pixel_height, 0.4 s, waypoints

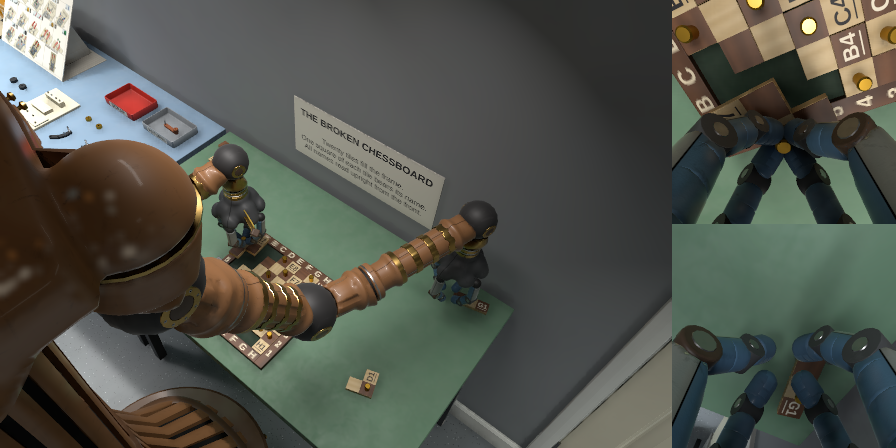R 323 1133 731, -2 100 0, 81 2 58, 27, tips 0 -23 179, 23 0 179, 0 23 179, -22 0 179. L -213 1127 885, 0 100 0, -28 0 -96, 7, tips 0 14 178, 14 0 178, 0 -13 178, -13 0 178. Base. Camera 1202, 2 77 64, 100 -3 0

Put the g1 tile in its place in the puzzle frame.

R474292056500480498501t500500500i500500500m500500500r500500500 L242245065499509501493t500488493i483500490m500516490r517500489 B500500500
